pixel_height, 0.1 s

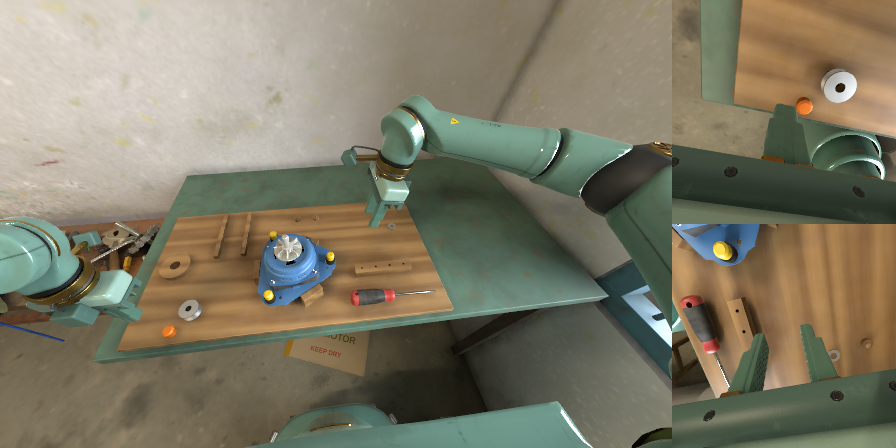R 84 379 357, -17 98 -2, -12 0 99, 34. L -384 431 149, 1 100 1, 99 -1 12, 0. Base. Camera 522, 0 75 66, 100 0 0

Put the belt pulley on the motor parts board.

R372214143500500500500 L131313092500500500540 B500500500
